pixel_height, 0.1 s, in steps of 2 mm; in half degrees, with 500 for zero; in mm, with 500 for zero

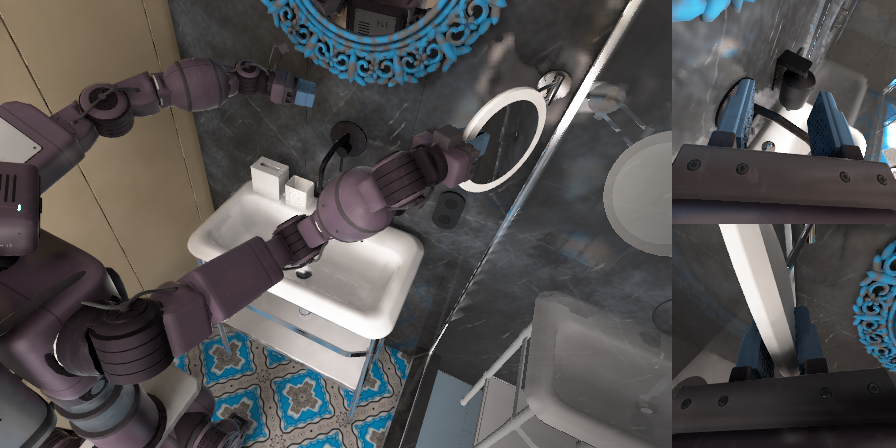R 262 353 548, 80 -5 60, -59 8 80, 21. L -33 517 983, 98 21 1, 1 0 -100, 50. Camera 1866, 5 72 69, 100 -7 0

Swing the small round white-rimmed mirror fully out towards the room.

R489150757502484502479 L309093675
